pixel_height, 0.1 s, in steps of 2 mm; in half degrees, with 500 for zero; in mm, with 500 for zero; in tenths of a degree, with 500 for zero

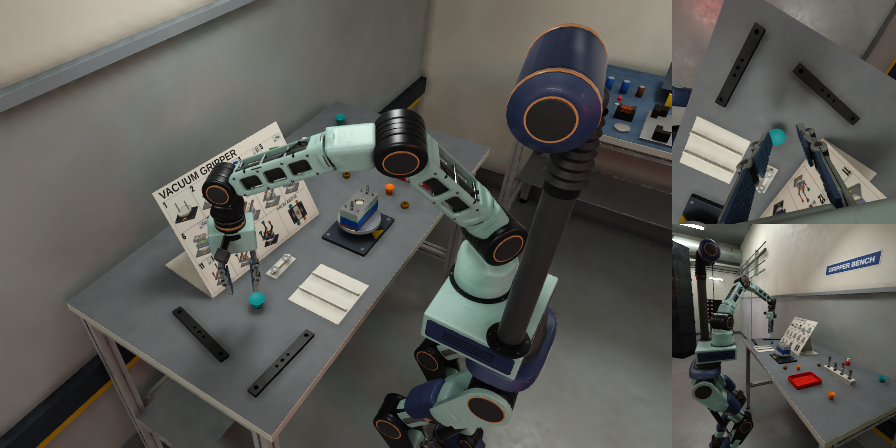R -215 883 814, 1 100 0, -98 1 -18, 44. Base. Camera 1857, 0 65 76, 100 0 0

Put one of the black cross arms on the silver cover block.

R221292481500475501500 B500500500
